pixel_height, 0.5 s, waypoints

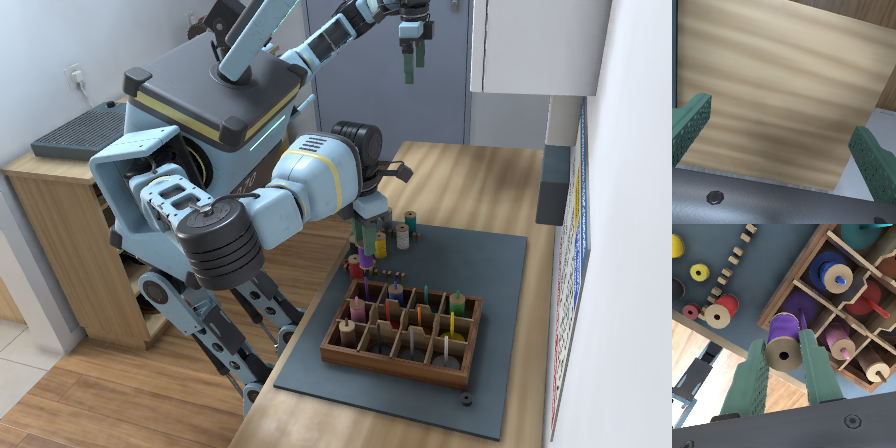R -2 604 842, 1 100 0, 47 0 -89, 25. L 152 442 1326, 0 100 0, 33 0 94, 110. Base. Camera 751, -5 55 83, 100 9 0

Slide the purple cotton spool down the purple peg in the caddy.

R362251144499500501494 L414069308
